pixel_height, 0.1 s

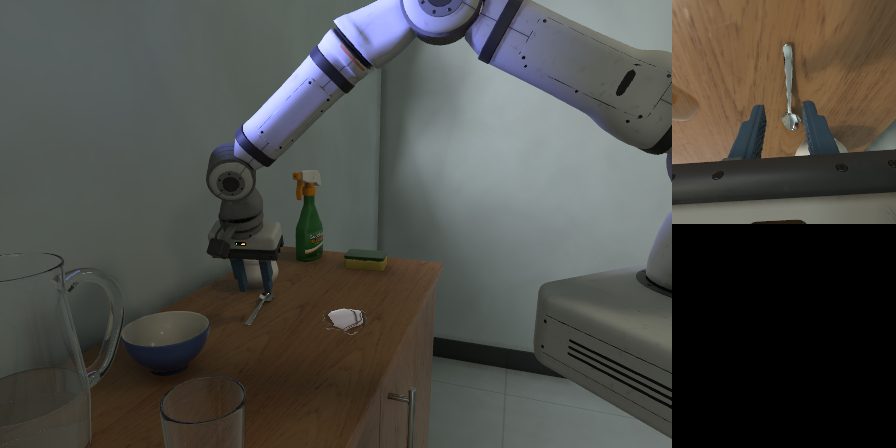R -140 293 810, 7 93 37, -99 1 16, 34. Camera 358, 0 22 97, 100 0 0

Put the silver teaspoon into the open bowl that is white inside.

R252298038
